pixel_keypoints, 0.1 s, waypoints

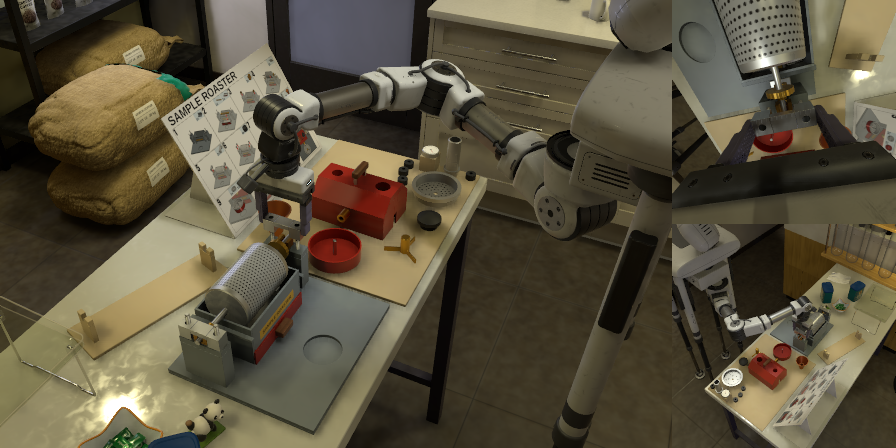R -98 -5 1279, 0 78 62, -90 -27 34, 80. Base. Camera 947, 0 -79 -62

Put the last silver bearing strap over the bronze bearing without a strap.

R444429509468516510428496507 B500500500
